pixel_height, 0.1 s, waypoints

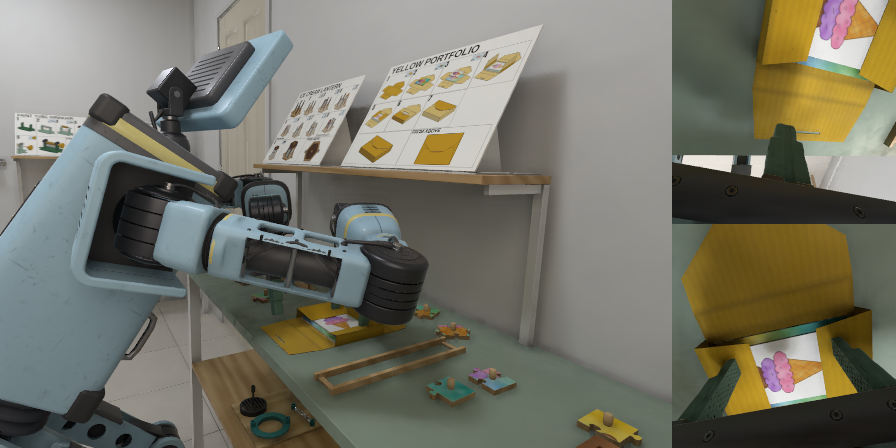R 37 326 859, 0 100 1, 53 1 -85, 100. L -116 310 824, 15 96 -24, 51 -28 -81, 0. Base. Camera 355, 0 15 99, 100 -3 0

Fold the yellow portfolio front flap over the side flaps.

R348313024499500500501 L268316038516500510501 B501500500
